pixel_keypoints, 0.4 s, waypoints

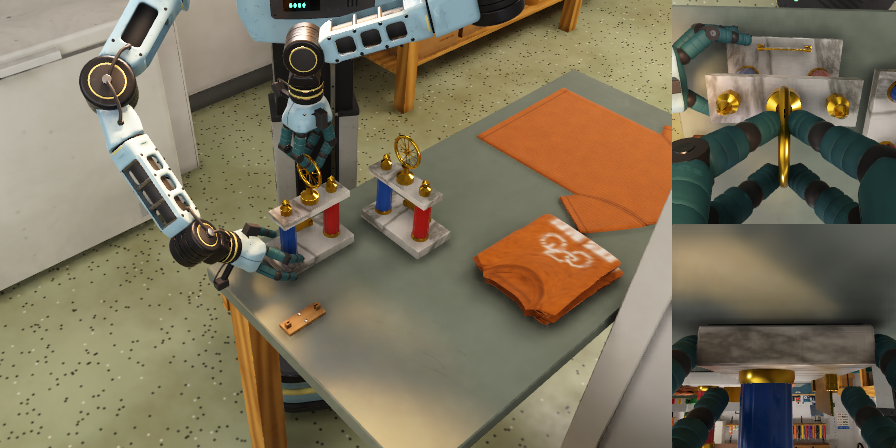R -112 59 1354, 60 12 79, -64 -51 57, 92, tips 19 -53 131, 19 55 131, -19 45 132, -19 -44 132. L -51 -119 1242, 0 74 67, 76 -44 48, 1, tips 19 9 130, 19 -8 131, -19 -8 130, -19 9 131. Base. Camera 985, 0 -74 -67

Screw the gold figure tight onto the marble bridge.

R400535500458562504430524496t500524500i500461498m500473497r500527497 L470317500475400498468403502t500485493i499527483m499525484r499474483 B500500500
